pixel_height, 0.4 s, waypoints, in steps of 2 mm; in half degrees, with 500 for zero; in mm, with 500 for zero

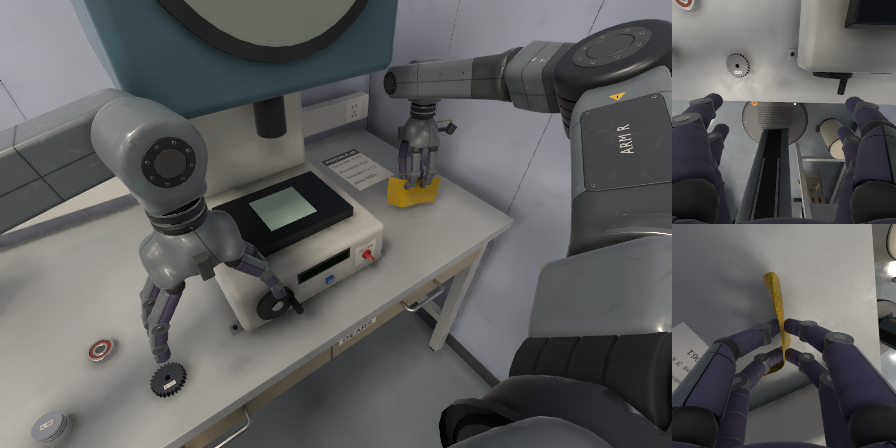R 214 525 750, 3 99 -13, 20 -13 -97, 0, tips 22 -10 177, 22 8 177, -22 9 177, -22 -10 177. L -173 424 280, 0 100 0, 82 0 58, 151, tips 22 88 176, 22 -88 176, -22 -88 176, -22 88 176. Camera 1416, 0 67 74, 100 0 0

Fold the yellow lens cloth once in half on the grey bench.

R418197433512500502501t500510496i500486494m500488495r500513495 L218307496500500500500
